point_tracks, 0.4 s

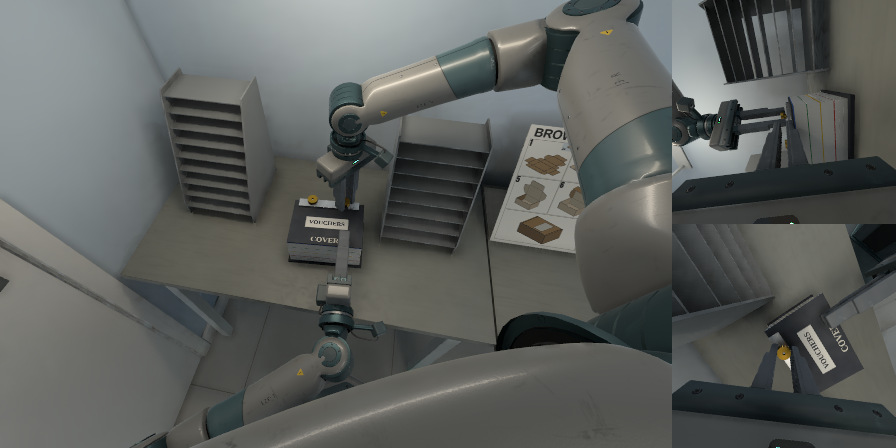R 22 -55 753, 0 56 83, -74 56 -38, 24. L 19 33 705, 9 -83 55, 0 55 83, 10. Base. Camera 712, 0 -56 -83
0: (345.7, 165.5, 0.653)
1: (350.5, 195.7, 0.761)
2: (337.6, 205.2, 0.744)
10: (338.8, 286.7, 0.639)
11: (343.2, 240.6, 0.717)
12: (343.4, 233.9, 0.692)
base: (0.000, 0.000, 0.000)

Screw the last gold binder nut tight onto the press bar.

0: (345.6, 165.1, 0.653)
1: (347.7, 198.8, 0.755)
2: (340.3, 201.5, 0.751)
10: (338.7, 287.4, 0.640)
11: (343.1, 241.8, 0.720)
12: (343.3, 234.8, 0.695)
